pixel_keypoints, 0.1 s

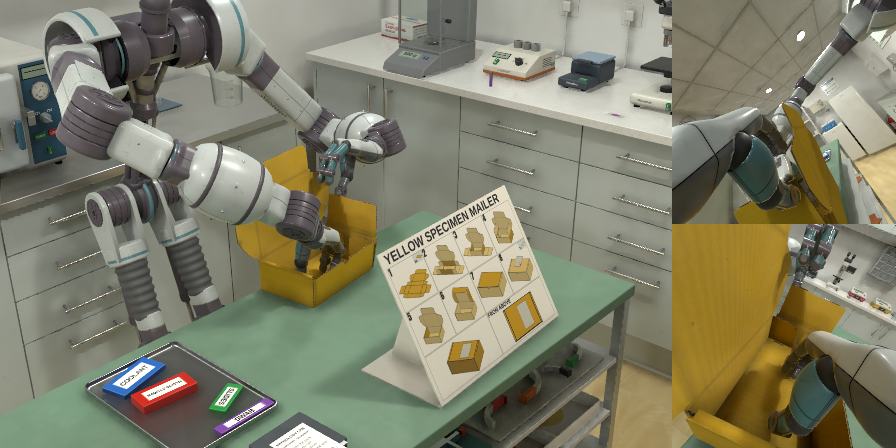R -49 115 2120, -10 84 54, 59 -39 71, 70, tips 21 12 153, 30 103 155, 6 103 155. L -11 -89 2203, -38 85 -35, 33 48 81, 65, tips 22 -15 153, 30 -101 155, 6 -101 154. Base. Camera 1905, -2 -91 -42

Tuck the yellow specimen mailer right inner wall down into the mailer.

R483512502464591500490565503t500500500i500500500m500504501 L518382508505457508493430508t499499499i500500500m500500500 B500500500
